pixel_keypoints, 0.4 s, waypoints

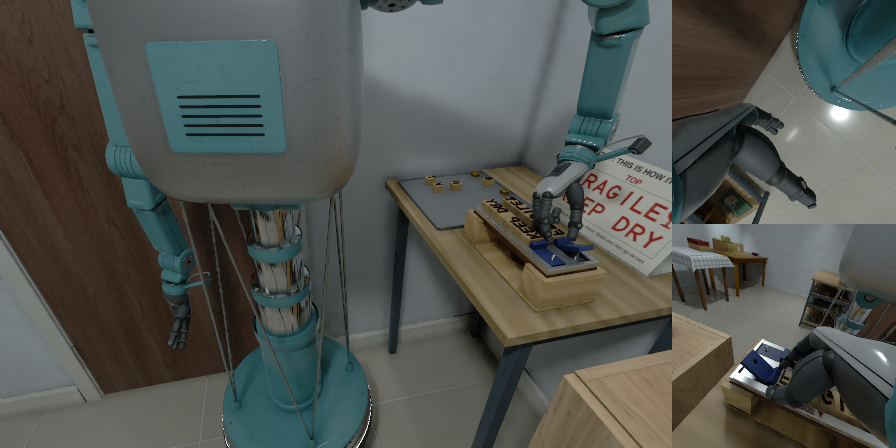R 418 21 650, 11 99 5, -98 12 -17, 18, tips 15 23 124, 15 70 125, 6 43 74. L -415 308 907, -2 92 -40, 23 -38 -90, 96, tips 15 12 123, 21 -106 124, 4 -106 125. Base. Camera 1268, -3 -85 -52

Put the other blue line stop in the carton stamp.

R717421495732515495713520494t500500500i500498500m500500500 L349607500t500500500 B500500500
